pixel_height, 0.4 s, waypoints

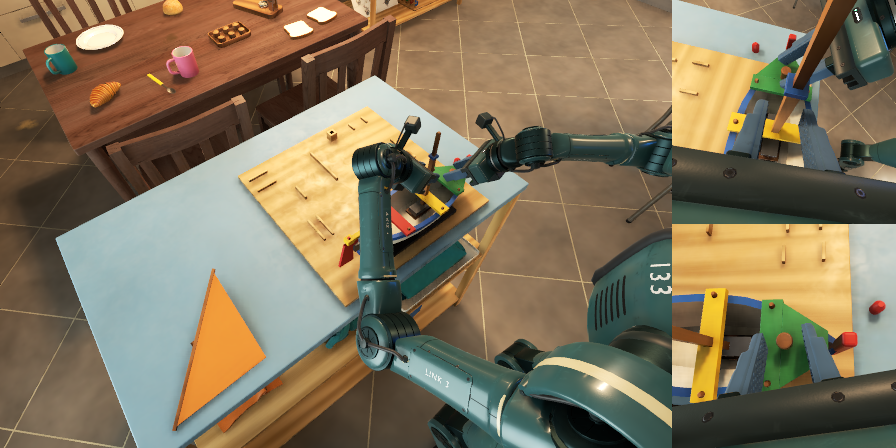R 257 693 631, -49 76 42, 65 -1 76, 36. L 174 631 573, 61 64 46, 60 0 -80, 32. Base. Camera 820, -3 82 57, 100 4 0

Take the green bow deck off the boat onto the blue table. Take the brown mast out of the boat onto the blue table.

R452170125500501500464 L426171188500500500468 B500500500
